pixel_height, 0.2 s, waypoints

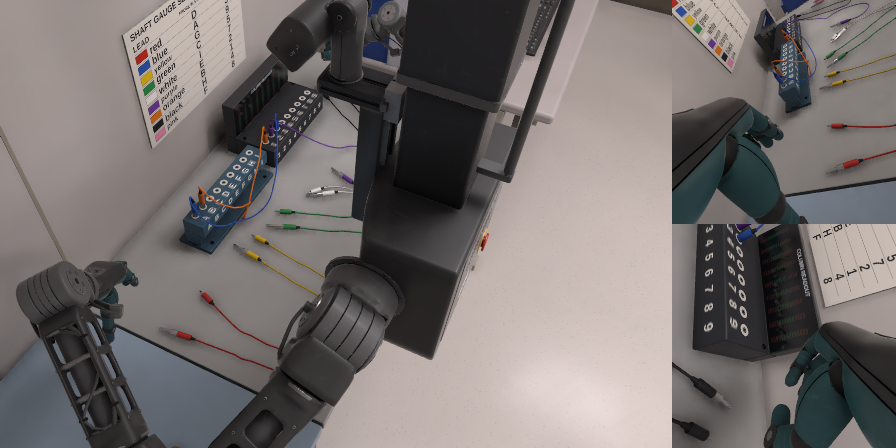R 30 1024 1516, -34 82 46, -90 -14 -42, 12, tips 18 28 106, 17 67 108, 6 43 74, -10 40 66. L -350 922 589, 0 100 0, -10 0 -100, 96, tips 15 12 123, 21 -106 124, 4 -106 125, -13 -107 122. Base. Camera 1148, 3 76 65, 100 -3 0

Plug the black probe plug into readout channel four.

R334063095517492501499t500500500i500500500m500500500r500499500 L119307225 B500500500
